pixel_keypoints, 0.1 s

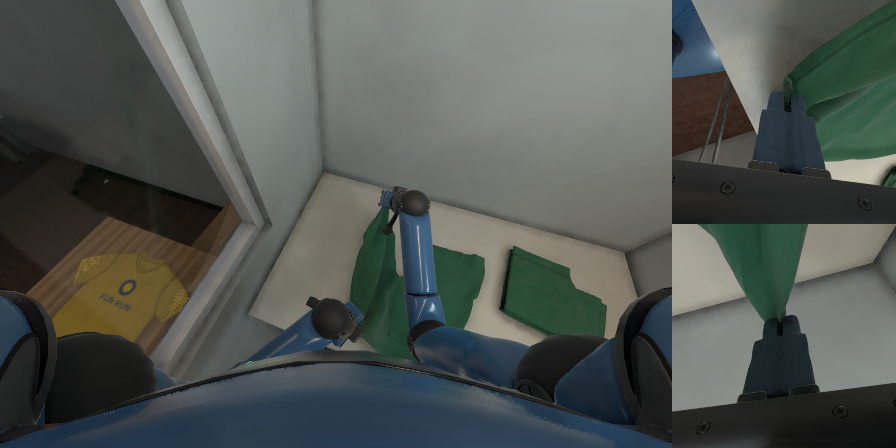R 175 -80 835, -9 -14 99, -96 -24 -12, 3. L 46 287 681, 25 44 86, 67 -72 18, 3. Base. Head 0 57. Camera 879, 0 -54 -84

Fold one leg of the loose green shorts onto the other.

R560466500553465501544462499 L504645500516648499513654501 B499498498 E499500
